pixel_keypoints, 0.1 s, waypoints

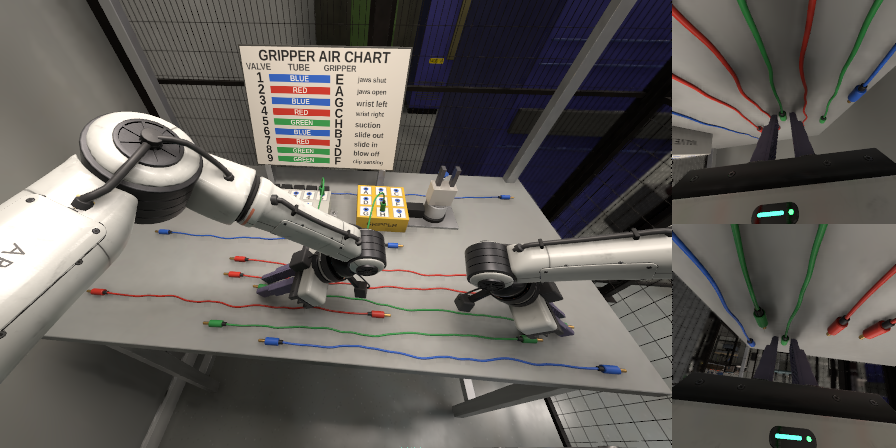R 440 194 473, 78 50 37, 14 -72 68, 22. L -152 135 528, -78 34 52, -13 72 -68, 22. Camera 1358, 0 -68 -73

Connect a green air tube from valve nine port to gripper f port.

R692613504725662505715631504 L469572502427604505434578505
